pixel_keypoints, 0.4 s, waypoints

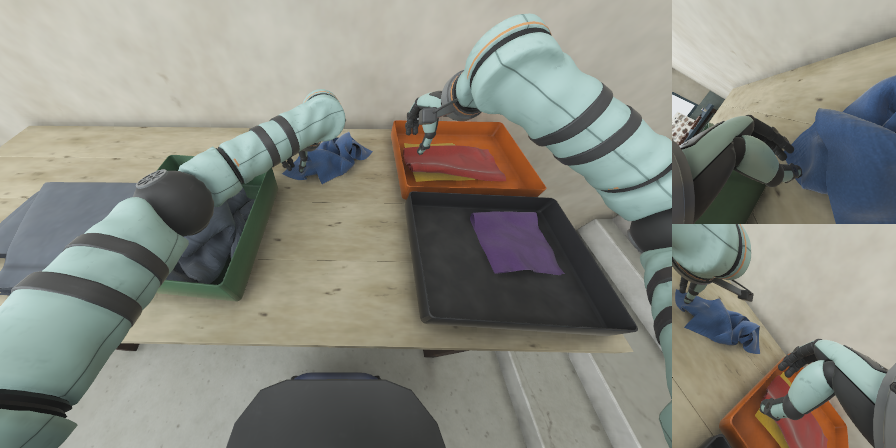R 162 -170 450, -2 49 87, -17 -86 48, 43, tips 13 11 104, 18 67 105, 3 67 105. L -107 -153 599, -1 56 83, 89 38 -25, 18, tips 13 -25 105, 18 -55 106, 3 -55 106. Base. Head 0 40. Camera 1238, 0 -56 -83

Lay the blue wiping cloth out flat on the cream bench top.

R604278500584391497573356503t500500500i500500500m500500500 L448351510464418504449407512t500507500i500494500m500493499 B500501500
